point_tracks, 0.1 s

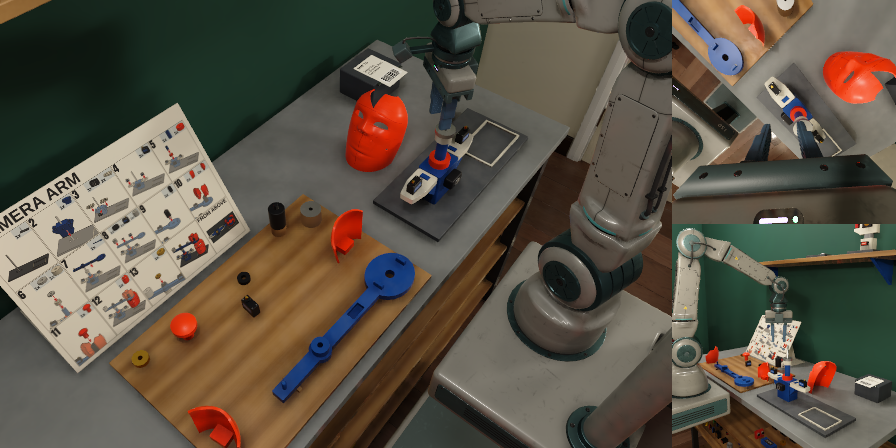R 191 -199 1032, 0 63 78, -26 -75 61, 36. Base. Camera 946, 0 -63 -78
0: (450.0, 57.8, 0.939)
1: (445.2, 124.0, 1.015)
2: (433.9, 104.4, 1.049)
base: (0.000, 0.000, 0.000)

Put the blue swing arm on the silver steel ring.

0: (437.6, 81.7, 0.931)
1: (428.8, 146.8, 1.007)
2: (427.3, 125.8, 1.042)
